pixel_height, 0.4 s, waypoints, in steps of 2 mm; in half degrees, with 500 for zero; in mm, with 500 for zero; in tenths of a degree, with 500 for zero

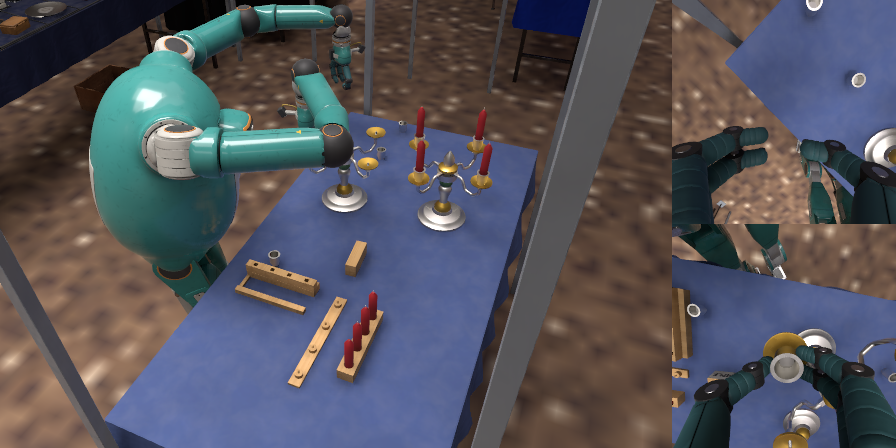R -87 895 1333, 0 100 -1, 18 1 98, 21, tips 0 -18 145, 12 21 146, -12 20 146. L 7 916 1756, 0 100 0, 37 0 -93, 30, tips 0 24 129, 12 -23 130, -12 -23 130. Base. Camera 1883, -1 66 75, 100 2 0

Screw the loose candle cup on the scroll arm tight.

R308150494501580500483t500531483i500476490m500474489 L341084483500500500499t500500500i500500500m500500500 B500500500
